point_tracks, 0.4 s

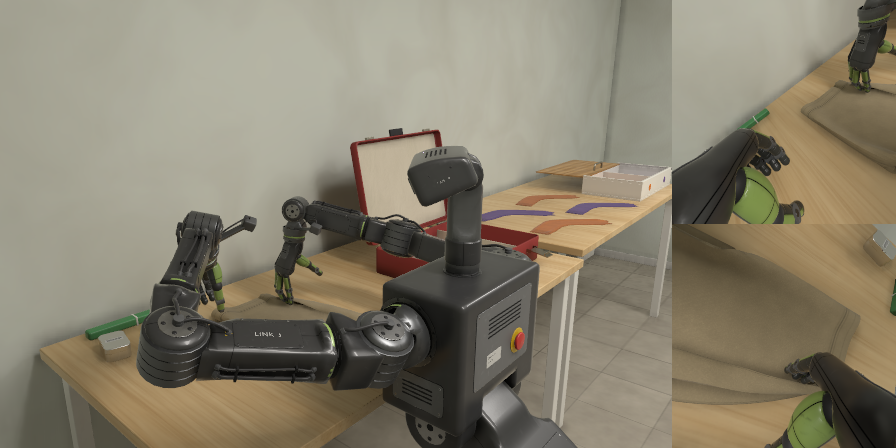R -89 175 1531, 43 75 51, -69 63 -35, 96, tips 15 -12 123, 21 106 124, 4 107 125, -13 106 121, -28 104 102. L -261 165 1169, 17 92 35, 56 20 -80, 46, tips 15 -16 124, 21 -77 125, 4 -78 125, -13 -78 122, -27 -80 109. Base. Camera 628, -2 -96 -26
0: (282.9, 254.7, 1.470)
1: (317.7, 271.7, 1.552)
2: (288.3, 299.5, 1.511)
3: (0.015, -0.012, 0.123)
4: (0.021, 0.106, 0.124)
5: (0.004, 0.107, 0.125)
6: (-0.013, 0.106, 0.121)
7: (-0.028, 0.104, 0.102)
10: (198.8, 249.5, 1.127)
11: (219.4, 305.1, 1.143)
12: (207.4, 295.3, 1.196)
13: (0.015, -0.016, 0.124)
14: (0.021, -0.077, 0.125)
15: (0.004, -0.078, 0.125)
16: (-0.013, -0.078, 0.122)
17: (-0.027, -0.080, 0.109)
base: (0.000, 0.000, 0.000)

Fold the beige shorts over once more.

0: (286.4, 256.8, 1.475)
1: (320.8, 273.6, 1.557)
2: (291.6, 301.3, 1.516)
5: (0.004, 0.107, 0.126)
6: (-0.013, 0.106, 0.122)
7: (-0.028, 0.105, 0.102)
10: (198.6, 249.6, 1.127)
11: (219.3, 305.1, 1.143)
12: (207.4, 295.4, 1.196)
14: (0.021, -0.078, 0.125)
15: (0.004, -0.078, 0.126)
